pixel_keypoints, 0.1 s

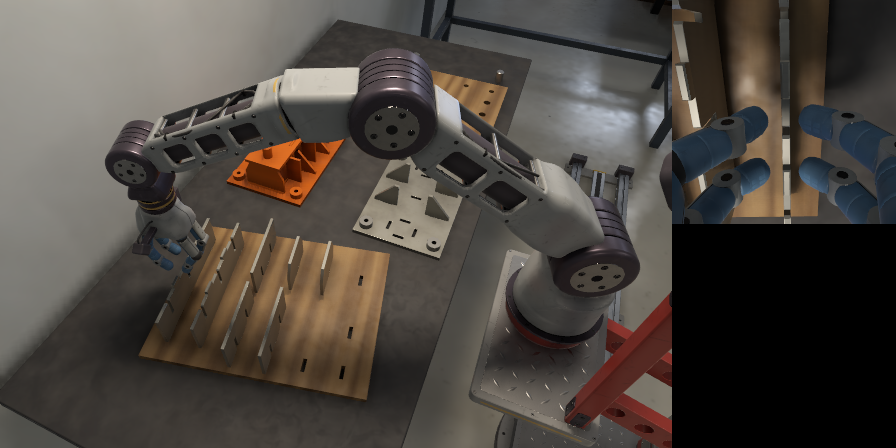R -289 63 913, 0 66 76, -98 -14 13, 18, tips 18 -17 146, 18 17 146, -18 17 146, -18 -17 146. Base. Camera 840, 0 -66 -75

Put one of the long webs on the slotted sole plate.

R330489510358555509336550509t500500500i500500500m500501500r500500500 B500500500
